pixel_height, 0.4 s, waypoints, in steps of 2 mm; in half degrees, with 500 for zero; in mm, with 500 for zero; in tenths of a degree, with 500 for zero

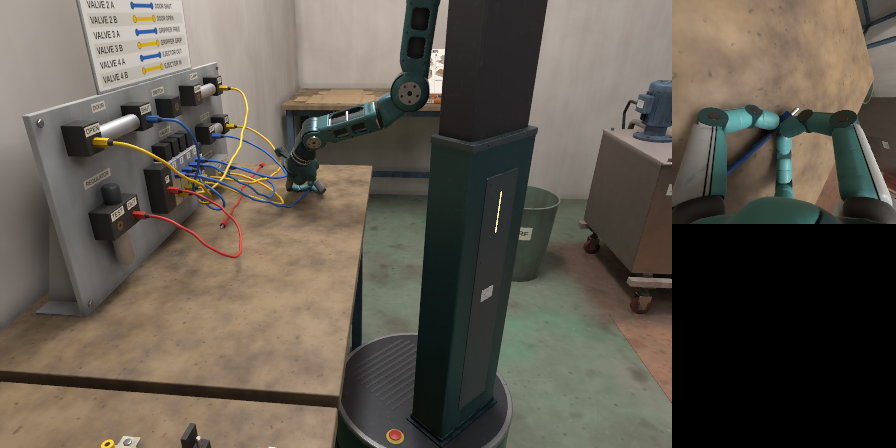R -82 481 1322, 19 75 63, 94 -33 11, 7, tips 0 -15 136, 4 2 130, -13 8 136. Base. Camera 1290, -1 42 91, 100 2 0

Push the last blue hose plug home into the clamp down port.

R311185406501500500493t500508495i499499500m509494494 B500500500
